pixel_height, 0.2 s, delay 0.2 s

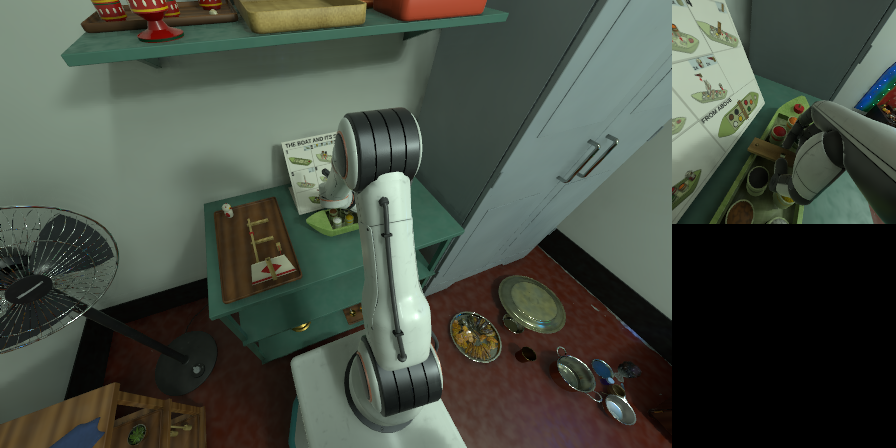R 93 736 702, -7 94 32, 94 -5 34, 10, tips 25 44 154, 25 88 157, 9 63 95, -14 59 86, -30 57 77. Base. Camera 788, 0 76 65, 100 0 0

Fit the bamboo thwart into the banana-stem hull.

R358210051500500500490t499504499i501496498m500500497r500501497l500501498 B500500500
